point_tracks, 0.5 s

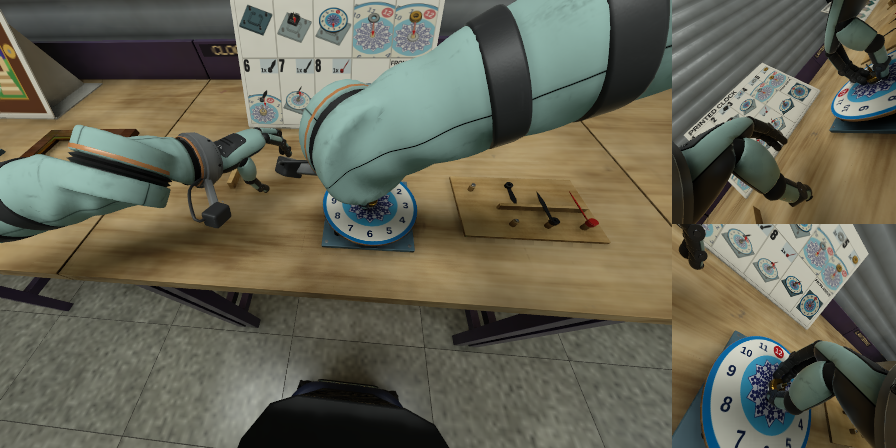R 55 -43 369, 4 55 84, 45 -76 47, 15, tips 14 26 104, 20 52 105, 5 55 105. L -106 -95 389, 26 21 94, -47 88 -7, 60, tips 13 -3 104, 18 -75 105, 4 -75 105. Base. Camera 332, -4 -54 -84
0: (376.6, 132.6, 0.269)
1: (363.9, 204.6, 0.361)
2: (372.0, 189.5, 0.378)
3: (0.014, 0.026, 0.104)
4: (0.020, 0.052, 0.105)
5: (0.005, 0.055, 0.105)
10: (223.8, 125.5, 0.276)
11: (262.5, 188.1, 0.387)
12: (285.0, 148.6, 0.392)
13: (0.013, -0.003, 0.104)
14: (0.018, -0.075, 0.105)
15: (0.004, -0.075, 0.105)
base: (0.000, 0.000, 0.000)

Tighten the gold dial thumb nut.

0: (377.6, 133.9, 0.268)
1: (364.0, 200.8, 0.366)
2: (373.4, 194.7, 0.372)
3: (0.012, 0.032, 0.102)
4: (0.019, 0.049, 0.104)
5: (0.005, 0.051, 0.103)
10: (223.8, 125.4, 0.276)
11: (262.5, 188.1, 0.386)
12: (285.0, 148.5, 0.392)
14: (0.018, -0.076, 0.105)
15: (0.004, -0.074, 0.105)
